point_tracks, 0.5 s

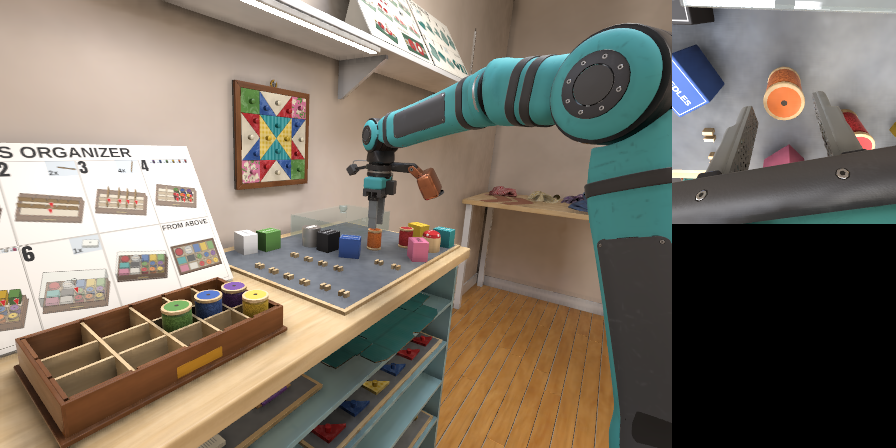R 107 -6 950, -4 97 22, 39 -19 90, 51. Camera 1136, 4 -97 -22
0: (378.0, 175.7, 0.923)
1: (370.8, 223.2, 0.918)
2: (378.5, 218.3, 0.982)

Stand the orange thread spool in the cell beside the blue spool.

0: (377.0, 184.6, 0.928)
1: (369.8, 231.8, 0.923)
2: (377.6, 226.4, 0.987)
